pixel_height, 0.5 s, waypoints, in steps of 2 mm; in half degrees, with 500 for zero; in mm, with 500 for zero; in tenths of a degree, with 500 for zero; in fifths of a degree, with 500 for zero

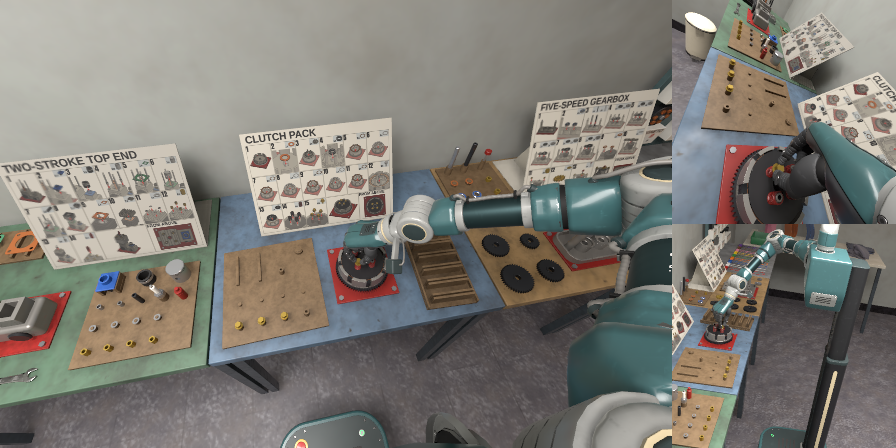R 54 625 358, 1 100 1, -93 0 35, 0, tips 15 35 124, 16 57 125, 6 44 64, -10 41 57, -21 41 52. Base. Head -11 53. Camera 1528, 0 80 60, 100 0 0

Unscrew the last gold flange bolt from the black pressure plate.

R357259451499441500499t501511497i501490497m500501498r500502498l500501498 B500500500
